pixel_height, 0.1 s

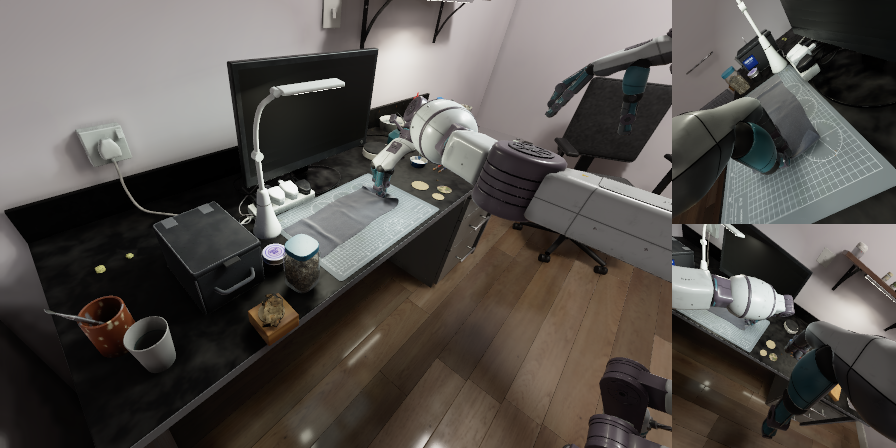R 580 194 683, 0 100 0, -71 0 71, 119, tips 21 -14 152, 30 130 154, 6 130 155. L 177 501 834, 0 100 0, 71 0 71, 0, tips 18 -49 153, 27 -60 154, 6 -64 154. Camera 530, 4 61 79, 100 -6 0

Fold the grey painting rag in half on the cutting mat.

R587117336 L381189027500500500514t503513500i501483502m500486500
